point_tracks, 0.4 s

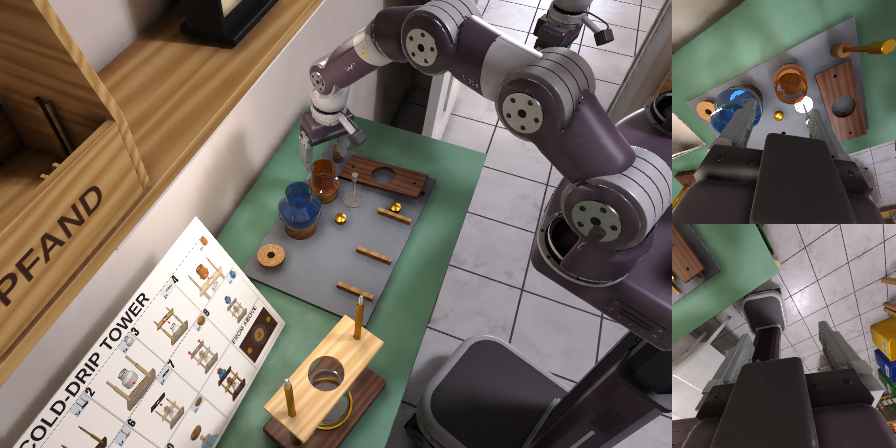R 440 -318 1119, -1 62 79, 67 -58 46, 94. L -25 -147 1132, -8 55 83, 87 -37 33, 76. Base. Camera 959, 1 -61 -79
0: (562.8, 20.6, 1.025)
1: (529.3, 85.0, 1.093)
2: (555.9, 60.9, 1.145)
10: (326.9, 114.0, 1.032)
11: (342.5, 147.2, 1.148)
12: (303.4, 162.0, 1.116)
base: (0.000, 0.000, 0.000)

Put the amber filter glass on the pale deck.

0: (562.8, 20.7, 1.025)
1: (529.3, 85.0, 1.093)
2: (555.9, 60.9, 1.145)
10: (326.5, 121.3, 1.069)
11: (341.3, 151.0, 1.186)
12: (304.6, 167.4, 1.154)
